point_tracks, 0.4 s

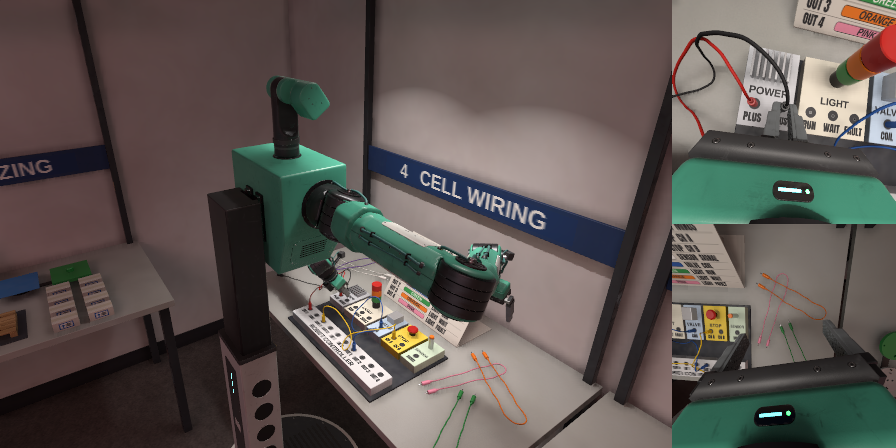R 434 240 1276, 25 74 62, 72 28 -63, 110. L 39 274 1807, 48 61 63, 56 34 -76, 12. Base. Camera 1089, -1 -91 -42
0: (485.9, 279.2, 1.201)
1: (466.9, 298.4, 1.317)
2: (509.8, 316.8, 1.235)
10: (330.0, 275.2, 1.732)
11: (346.8, 292.9, 1.795)
12: (342.3, 289.3, 1.819)
base: (0.000, 0.000, 0.000)

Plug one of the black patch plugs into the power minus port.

0: (485.9, 279.2, 1.201)
1: (466.8, 298.4, 1.317)
2: (509.7, 316.8, 1.235)
10: (330.0, 275.4, 1.734)
11: (345.9, 292.4, 1.803)
12: (343.0, 290.1, 1.818)
